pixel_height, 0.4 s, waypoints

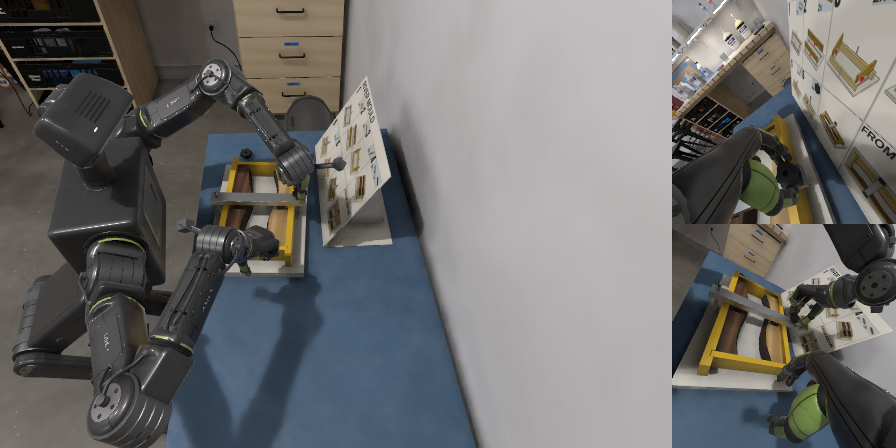R -153 820 566, 0 100 0, 46 0 89, 49, tips 15 15 125, 24 79 125, 7 79 125, -10 40 66, -21 39 59. L -65 835 804, 0 100 0, 16 0 -99, 33, tips 15 -21 124, 24 -69 126, 7 -69 126, -10 -40 66, -21 -39 60. Base. Camera 946, 3 77 64, 100 -4 0

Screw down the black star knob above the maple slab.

R255260125t500500500i500500500m500500500l500500500 L299191111500500500482t501483496i499511497m499510497r500500498l501500497 B500500500
